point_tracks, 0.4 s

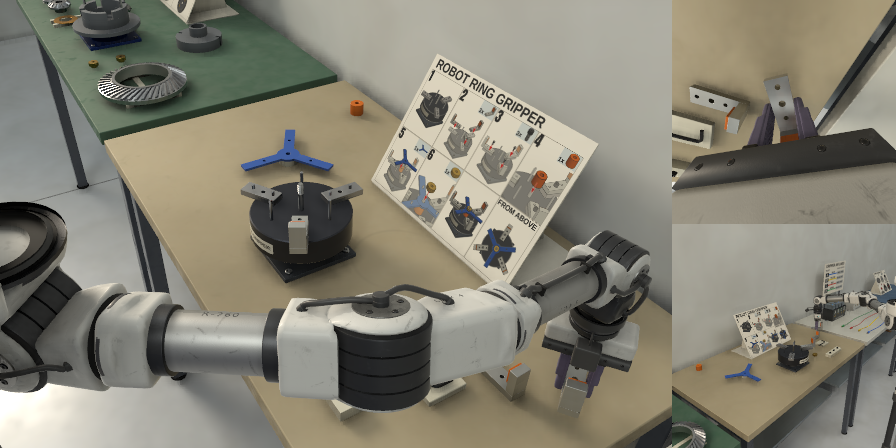R 338 225 927, 1 79 61, 91 24 -33, 28. Base. Camera 796, 1 -80 -61
0: (593.0, 322.5, 0.854)
1: (556.2, 376.5, 0.935)
2: (590.9, 387.2, 0.919)
base: (0.000, 0.000, 0.000)

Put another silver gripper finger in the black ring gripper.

0: (592.3, 316.7, 0.851)
1: (565.4, 374.5, 0.927)
2: (580.1, 378.8, 0.921)
